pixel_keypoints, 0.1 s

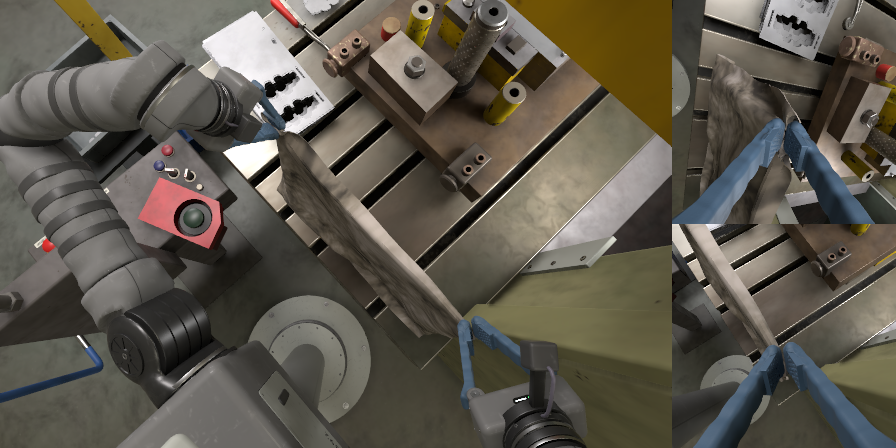R 184 144 522, -5 -36 93, 95 -30 -6, 2. L -104 -160 640, 30 -10 95, 59 -76 -27, 2. Camera 947, 0 -19 -98

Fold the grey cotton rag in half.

R660716579628639569646632563 L411328546449341540444352537
